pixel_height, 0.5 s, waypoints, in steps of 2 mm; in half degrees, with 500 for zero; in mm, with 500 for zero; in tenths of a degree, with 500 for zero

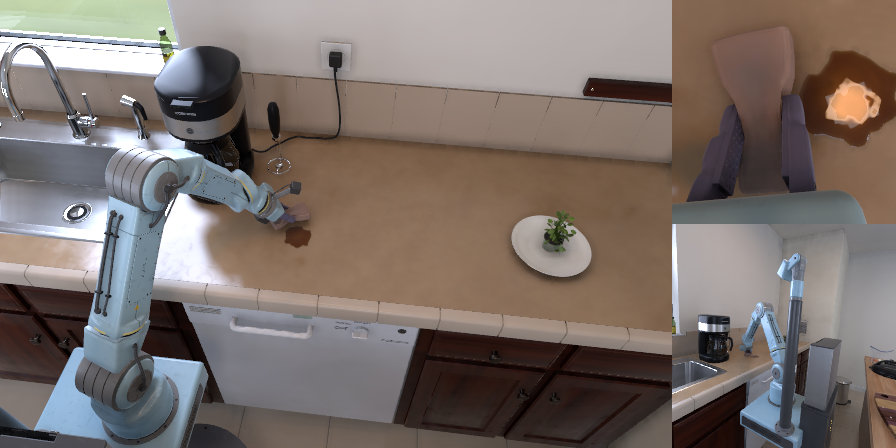R -109 999 876, 57 78 26, 42 -1 -91, 28. Base. Camera 1945, 1 76 65, 100 -1 0

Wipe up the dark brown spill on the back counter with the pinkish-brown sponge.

R291221468500500500499 B500500500
